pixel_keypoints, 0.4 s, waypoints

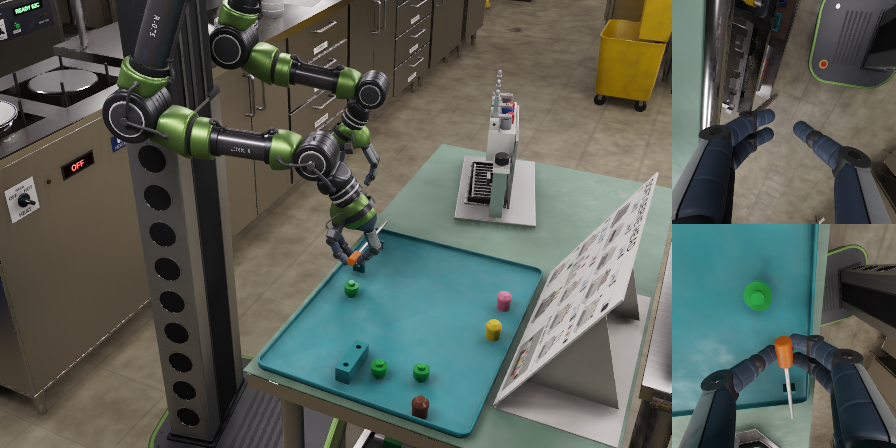R 36 64 1482, 3 76 65, -90 -26 35, 11, tips 0 -14 144, 12 13 146, -12 15 146. L 60 -114 1869, 19 86 47, -96 7 27, 20, tips 0 19 145, 12 -18 147, -12 -18 147. Base. Camera 1772, 0 -86 -51

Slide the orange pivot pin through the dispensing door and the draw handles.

R580407498583481501572478498t500520491i500484493m500484493 L514364500514431501532429499t500500500i500500500m500500500 B500500500
